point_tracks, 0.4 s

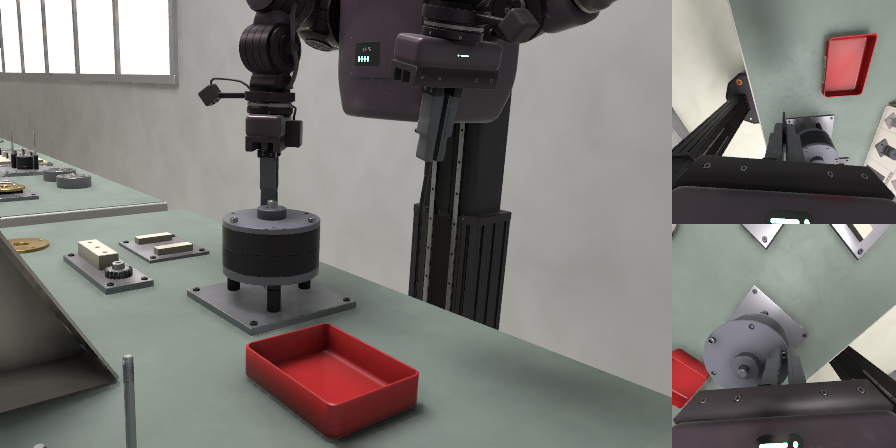R -96 -36 856, -3 97 22, 6 -22 97, 9. L 108 -85 671, -12 92 37, -88 8 -47, 5. Base. Camera 293, 4 -97 -22
0: (268.9, 113.5, 0.829)
1: (266.4, 199.9, 0.842)
2: (269.9, 196.2, 0.870)
10: (450.2, 38.2, 0.627)
11: (421.2, 148.4, 0.666)
12: (438.7, 148.0, 0.677)
base: (0.000, 0.000, 0.000)

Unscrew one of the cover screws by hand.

0: (269.2, 113.2, 0.829)
1: (270.9, 199.4, 0.844)
2: (266.1, 196.0, 0.868)
10: (450.3, 38.3, 0.626)
11: (422.9, 148.5, 0.666)
12: (437.1, 148.1, 0.676)
